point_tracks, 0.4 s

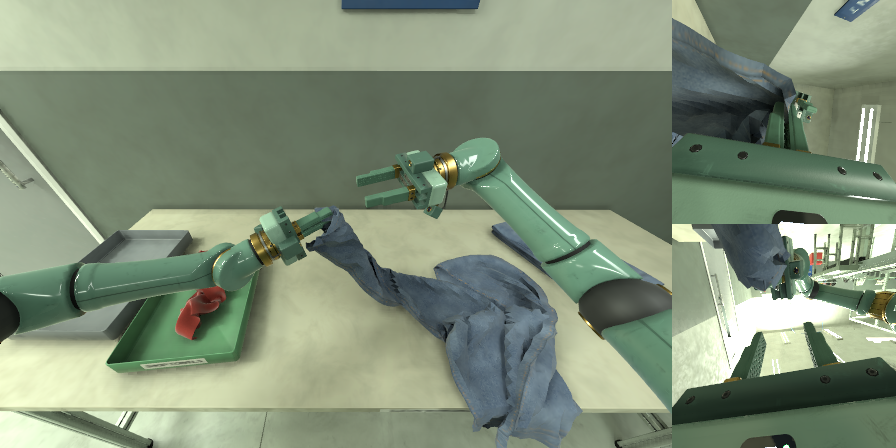R 57 -62 411, -97 23 -3, 19 72 -67, 50. L -20 -18 468, 86 -47 22, -21 -71 -68, 3. Base. Head 0 37. Camera 1395, 0 -80 -60
0: (429.1, 174.2, 0.414)
1: (361.1, 178.0, 0.434)
2: (372.1, 201.6, 0.387)
10: (272.4, 242.4, 0.441)
11: (323.9, 210.4, 0.460)
12: (326.5, 218.6, 0.476)
base: (0.000, 0.000, 0.000)
head: (0.001, 0.649)

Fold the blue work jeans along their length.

0: (458.8, 162.7, 0.395)
1: (386.4, 167.2, 0.415)
2: (401.1, 190.7, 0.369)
10: (266.9, 230.1, 0.434)
11: (323.9, 207.1, 0.455)
12: (324.6, 214.4, 0.472)
head: (0.000, 0.651)
